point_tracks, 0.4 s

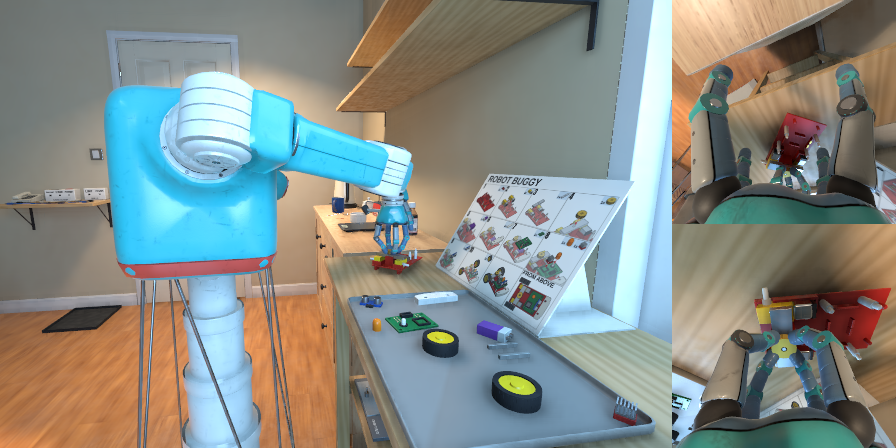R 154 72 970, 1 98 18, 99 -3 11, 18, tips 0 -15 123, 15 0 123, 0 16 123, -16 0 122. L 191 0 1131, 1 99 17, 85 -10 52, 126, tips 0 73 123, 72 0 123, 0 -73 123, -72 0 123. Base. Camera 1111, -1 -98 -17
0: (391.3, 205.9, 0.949)
1: (383.7, 248.9, 0.968)
2: (397.1, 248.4, 0.972)
3: (0.000, -0.015, 0.123)
4: (0.015, 0.000, 0.123)
5: (0.000, 0.016, 0.123)
6: (-0.016, 0.000, 0.122)
10: (394.6, 185.8, 1.111)
11: (410.5, 220.7, 1.169)
12: (376.2, 225.1, 1.093)
13: (0.000, 0.073, 0.123)
14: (0.072, 0.000, 0.123)
15: (0.000, -0.073, 0.123)
16: (-0.072, 0.000, 0.123)
base: (0.000, 0.000, 0.000)

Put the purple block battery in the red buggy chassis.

0: (391.3, 205.7, 0.949)
1: (386.9, 249.0, 0.965)
2: (393.9, 248.1, 0.975)
3: (-0.001, 0.010, 0.106)
4: (-0.019, 0.001, 0.095)
5: (-0.003, -0.020, 0.094)
6: (0.018, 0.001, 0.096)
10: (394.6, 185.7, 1.111)
11: (410.5, 220.7, 1.169)
12: (376.1, 225.1, 1.093)
16: (-0.073, 0.000, 0.123)
